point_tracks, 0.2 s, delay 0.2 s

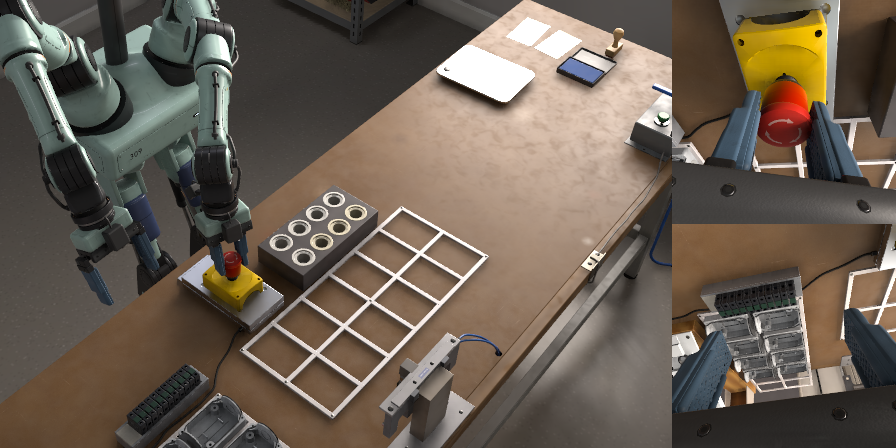R -358 96 1510, 30 82 48, 63 -55 55, 93. L -204 75 1703, 8 81 58, 84 -37 40, 39. Camera 2140, 2 -70 -71
0: (97.4, 221.3, 1.452)
1: (101.9, 298.2, 1.478)
2: (151.8, 259.9, 1.541)
10: (220.6, 211.1, 1.633)
11: (243.5, 255.7, 1.714)
12: (216.8, 267.3, 1.691)

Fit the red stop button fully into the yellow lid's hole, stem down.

0: (97.4, 221.2, 1.452)
1: (101.9, 298.1, 1.478)
2: (151.8, 259.8, 1.541)
10: (221.6, 216.9, 1.644)
11: (242.2, 261.9, 1.723)
12: (220.0, 271.6, 1.704)
